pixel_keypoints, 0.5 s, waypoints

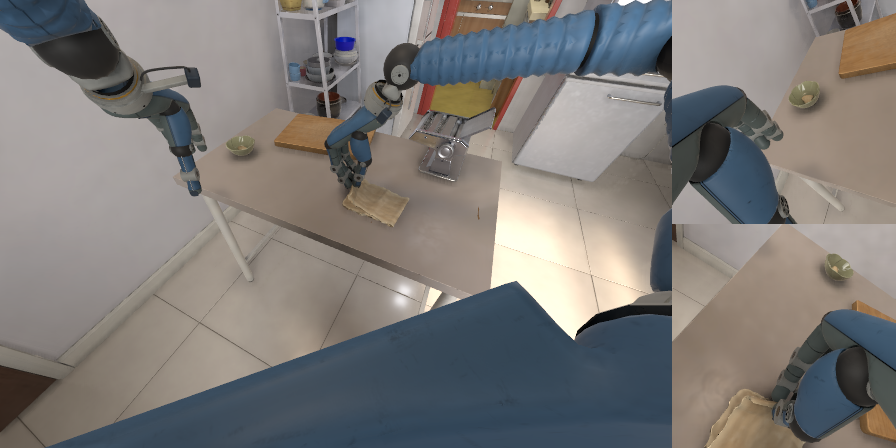R 53 -131 743, 18 73 66, -86 -22 47, 0, tips 27 66 196, 36 90 199, 7 86 197, -22 86 194. L -346 -149 613, 0 67 74, 32 71 -63, 154, tips 26 17 196, 37 -167 198, 7 -168 200, -22 -169 194. Camera 524, 0 -67 -75

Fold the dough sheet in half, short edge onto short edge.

R511377496519434499514433498t502516494i500488496m500499500r500501500 L336336500358440500361382500
